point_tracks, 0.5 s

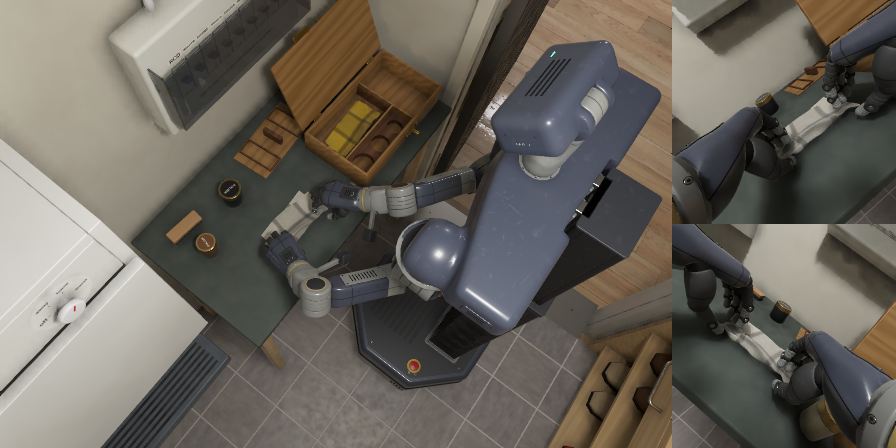R -30 -30 1341, -37 32 87, -86 -47 -19, 20, tips 15 29 124, 21 64 125, 4 65 125, -13 65 122, -27 67 109. L -117 57 1305, -10 2 99, 58 82 4, 20, tips 15 -29 124, 21 -64 126, 4 -64 125, -12 -65 121, -27 -67 109. Base. Camera 2120, 3 -36 -93
0: (341.0, 194.1, 1.237)
1: (329.9, 215.2, 1.345)
2: (316.5, 207.7, 1.338)
3: (0.015, 0.029, 0.124)
4: (0.021, 0.064, 0.125)
5: (0.004, 0.065, 0.125)
6: (-0.013, 0.065, 0.122)
7: (-0.027, 0.067, 0.109)
10: (289.0, 246.9, 1.186)
11: (293.0, 252.3, 1.306)
12: (283.7, 239.1, 1.304)
13: (0.015, -0.029, 0.124)
14: (0.021, -0.064, 0.126)
15: (0.004, -0.064, 0.125)
16: (-0.012, -0.065, 0.121)
17: (-0.027, -0.067, 0.109)
base: (0.000, 0.000, 0.000)

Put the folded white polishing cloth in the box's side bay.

0: (338.4, 189.3, 1.213)
1: (332.6, 213.5, 1.321)
2: (318.4, 206.4, 1.318)
5: (0.004, 0.065, 0.126)
10: (286.9, 240.5, 1.164)
11: (295.2, 251.1, 1.281)
12: (285.4, 237.9, 1.285)
